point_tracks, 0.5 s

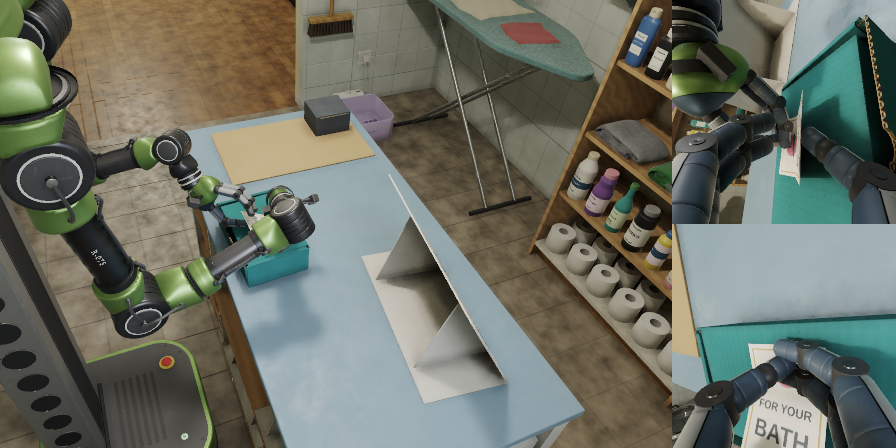R -133 -9 1357, -9 28 96, 35 91 -23, 0, tips 0 1 142, 12 0 144, -12 -2 144. L -213 -22 1313, 88 47 4, -43 76 49, 20, tips 0 22 147, 12 -15 147, -12 -16 146. Base. Camera 1025, 6 -72 -69
0: (281.3, 204.4, 1.243)
1: (280.2, 215.7, 1.360)
2: (282.8, 223.0, 1.355)
3: (0.000, 0.001, 0.142)
4: (0.012, 0.000, 0.144)
5: (-0.012, -0.002, 0.144)
10: (201.9, 190.5, 1.308)
11: (243.5, 220.4, 1.323)
12: (249.4, 207.5, 1.303)
13: (0.000, 0.022, 0.147)
14: (0.012, -0.015, 0.147)
15: (-0.012, -0.016, 0.146)
base: (0.000, 0.000, 0.000)

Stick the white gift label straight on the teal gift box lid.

0: (280.8, 205.9, 1.246)
1: (279.9, 217.3, 1.363)
2: (282.5, 224.7, 1.358)
3: (0.000, 0.024, 0.126)
4: (0.012, -0.018, 0.133)
5: (-0.012, -0.019, 0.132)
10: (189.7, 190.8, 1.303)
11: (232.1, 219.6, 1.316)
12: (236.7, 209.2, 1.300)
13: (0.000, 0.014, 0.145)
